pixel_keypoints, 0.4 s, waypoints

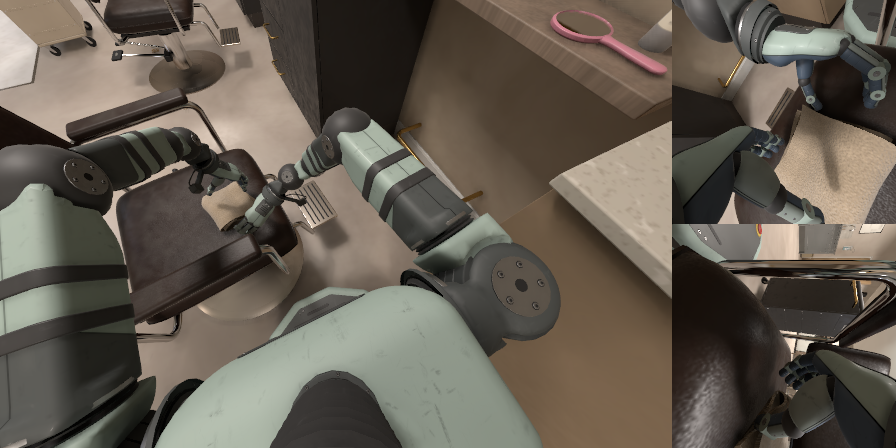R -262 -6 679, -69 21 69, -30 79 -53, 53, tips 12 7 104, 18 72 105, 3 73 105, -11 73 102. L -328 -102 678, -42 49 77, -78 24 -58, 81, tips 13 9 103, 18 -89 104, 3 -88 105, -11 -89 102. Camera 632, 0 -43 -90

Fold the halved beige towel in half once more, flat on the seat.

R432481500420480504406512496t500500500i500500500m500500500r500500500 L402418510381462509415454508t500506497i500495497m500493498r500494497
